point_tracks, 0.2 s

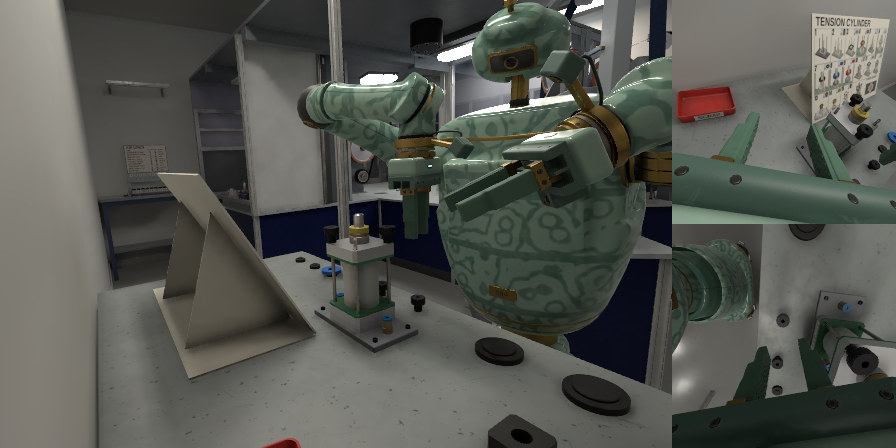R 139 9 612, 5 98 17, -59 17 -79, 34. L 138 -22 387, -88 45 18, 10 -18 98, 56. Base. Camera 1125, -5 -98 -18
0: (414.7, 157.4, 0.592)
1: (421.9, 225.5, 0.633)
2: (409.1, 231.1, 0.591)
10: (571.9, 149.4, 0.366)
11: (454.4, 198.7, 0.424)
12: (471.6, 207.7, 0.350)
base: (0.000, 0.000, 0.000)

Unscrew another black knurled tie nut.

0: (413.0, 143.0, 0.587)
1: (426.8, 213.2, 0.618)
2: (401.3, 216.6, 0.596)
10: (571.7, 149.3, 0.366)
11: (454.3, 198.6, 0.424)
12: (471.5, 207.6, 0.350)
